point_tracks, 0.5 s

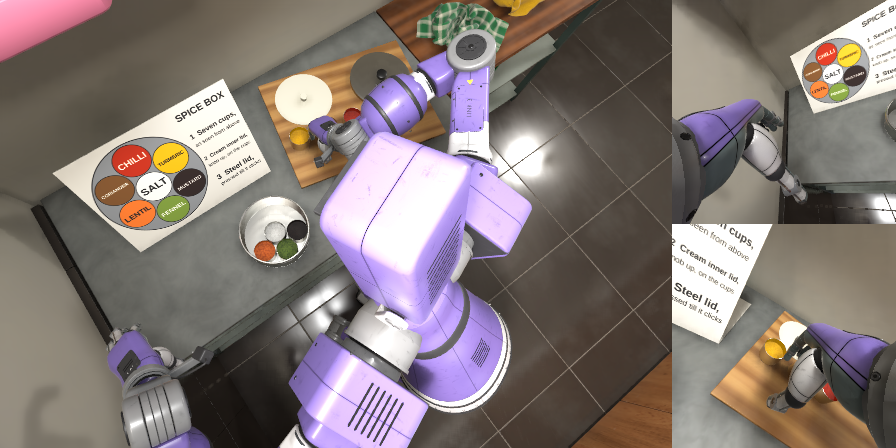R -46 -207 1035, -9 29 95, -49 -85 21, 41, tips 15 8 124, 15 85 126, 6 43 75, -10 41 66. L -316 222 685, -5 25 97, 84 54 -9, 96, tips 15 12 123, 21 -106 124, 4 -106 125, -13 -107 122. Base. Camera 1060, 5 -25 -97
0: (320.5, 122.7, 0.921)
1: (323.7, 155.9, 1.029)
2: (312.8, 137.6, 1.042)
3: (0.015, 0.008, 0.124)
4: (0.015, 0.085, 0.126)
5: (0.006, 0.043, 0.075)
6: (-0.010, 0.041, 0.066)
10: (126.8, 351.9, 0.569)
11: (184.5, 365.4, 0.680)
12: (133.0, 328.6, 0.690)
13: (0.015, 0.012, 0.123)
14: (0.021, -0.106, 0.124)
15: (0.004, -0.106, 0.125)
16: (-0.013, -0.107, 0.122)
base: (0.000, 0.000, 0.000)

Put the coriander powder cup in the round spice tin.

0: (333.6, 90.1, 0.953)
1: (333.1, 126.7, 1.059)
2: (319.9, 110.5, 1.070)
4: (0.015, 0.085, 0.125)
5: (0.006, 0.043, 0.074)
6: (-0.010, 0.041, 0.065)
10: (126.8, 351.9, 0.569)
11: (184.4, 365.6, 0.680)
12: (132.9, 328.8, 0.691)
